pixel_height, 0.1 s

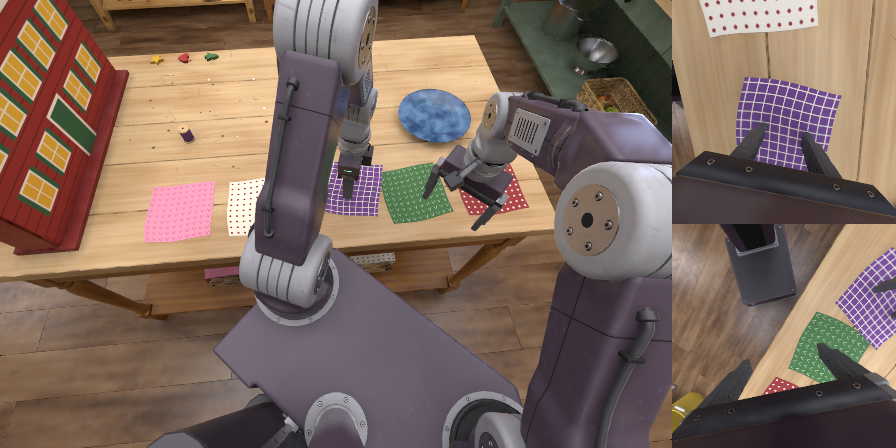R 250 591 330, 0 100 0, -77 0 64, 110. L 36 674 449, 0 100 1, 19 0 98, 60. Camera 698, 0 90 44, 100 0 0

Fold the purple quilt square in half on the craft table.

R451207107500500500500 L349183018500500500500
